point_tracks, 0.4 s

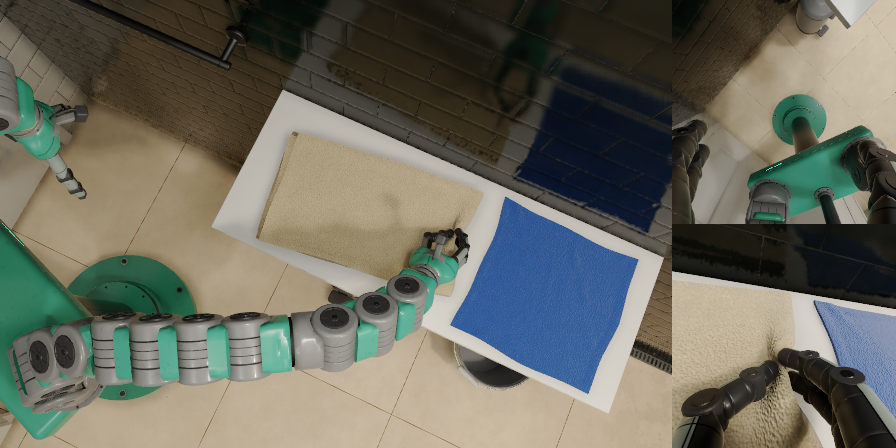R 246 28 1151, 52 -48 71, 85 38 -37, 0, tips 0 -13 146, 12 3 147, -12 6 147. L -463 -125 970, 0 20 98, 28 94 -19, 126, tips 0 75 145, 12 -74 147, -12 -74 147. Camera 2175, 0 -20 -98
0: (430.5, 267.3, 1.067)
1: (449.0, 234.4, 1.155)
2: (458.1, 238.2, 1.148)
3: (0.000, -0.013, 0.146)
4: (0.012, 0.003, 0.147)
5: (-0.012, 0.006, 0.147)
10: (33.7, 126.0, 0.853)
11: (78.1, 190.3, 0.957)
12: (62.5, 113.6, 0.984)
13: (0.000, 0.075, 0.145)
14: (0.012, -0.074, 0.147)
15: (-0.012, -0.074, 0.147)

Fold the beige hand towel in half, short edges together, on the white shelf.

0: (431.1, 267.6, 1.066)
1: (450.0, 235.0, 1.155)
2: (458.9, 238.8, 1.147)
3: (0.000, 0.014, 0.131)
4: (0.012, -0.016, 0.136)
5: (-0.012, -0.014, 0.136)
10: (33.5, 125.8, 0.853)
11: (77.9, 190.0, 0.957)
12: (62.2, 113.4, 0.984)
